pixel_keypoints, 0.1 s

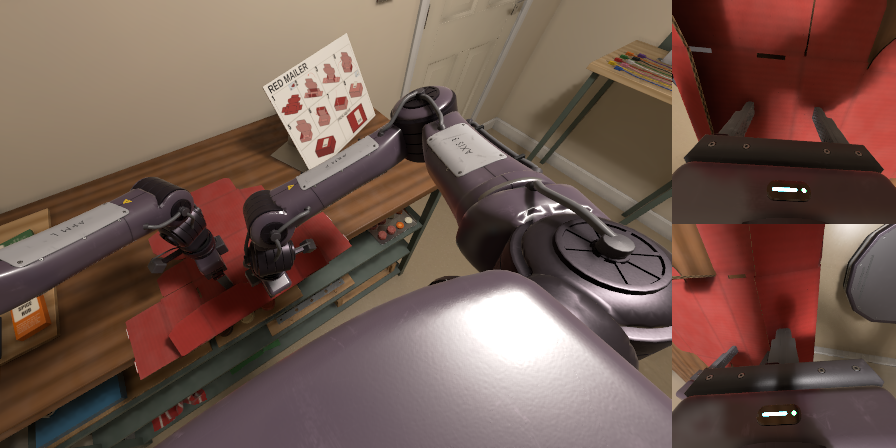R -170 130 653, -28 37 89, 54 82 -17, 0. L -300 119 700, 0 56 83, -58 -68 46, 85. Base. Head -34 56. Camera 1520, 0 -56 -83

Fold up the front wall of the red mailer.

R434559526430570523434580523 L367537510378547511394595507 B500500500
